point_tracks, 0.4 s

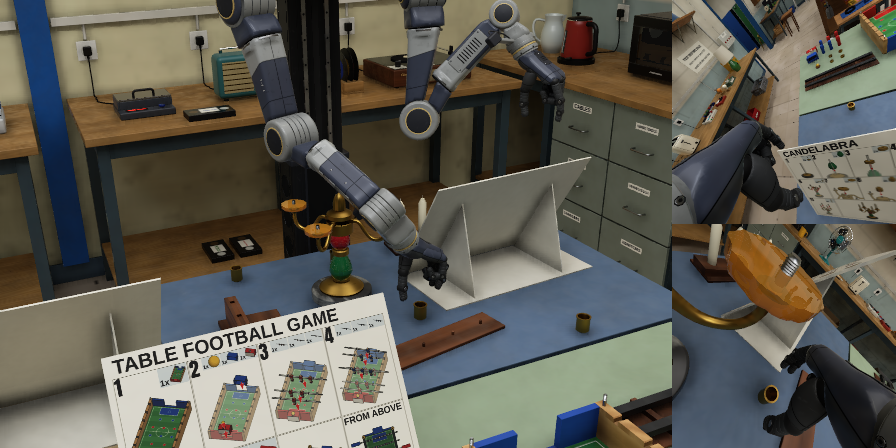R 175 134 1573, 3 92 39, 80 -25 55, 73, tips 15 3 124, 24 91 126, 6 91 125, -10 40 66, -22 39 59. L 466 -251 1704, 3 92 38, -77 -22 59, 43, tips 15 -7 124, 15 -87 126, 6 -44 74, -10 -40 66, -21 -39 60. Base. Camera 811, -3 -92 -39
0: (419.7, 234.4, 1.527)
1: (402.1, 293.8, 1.548)
2: (435.0, 280.5, 1.599)
3: (0.015, 0.003, 0.124)
4: (0.024, 0.091, 0.126)
5: (0.006, 0.091, 0.125)
6: (-0.010, 0.040, 0.066)
7: (-0.022, 0.039, 0.059)
10: (544.9, 58.9, 1.658)
11: (527.9, 110.4, 1.723)
12: (553.9, 114.1, 1.685)
13: (0.015, -0.007, 0.124)
14: (0.015, -0.087, 0.126)
15: (0.006, -0.044, 0.074)
16: (-0.010, -0.040, 0.066)
17: (-0.021, -0.039, 0.060)
base: (0.000, 0.000, 0.000)

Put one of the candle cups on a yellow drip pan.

0: (419.8, 237.1, 1.530)
1: (402.2, 296.2, 1.551)
2: (434.9, 282.8, 1.602)
6: (-0.010, 0.040, 0.065)
7: (-0.021, 0.039, 0.059)
10: (544.8, 58.8, 1.658)
11: (527.8, 110.3, 1.723)
12: (553.8, 114.1, 1.686)
base: (0.000, 0.000, -0.001)
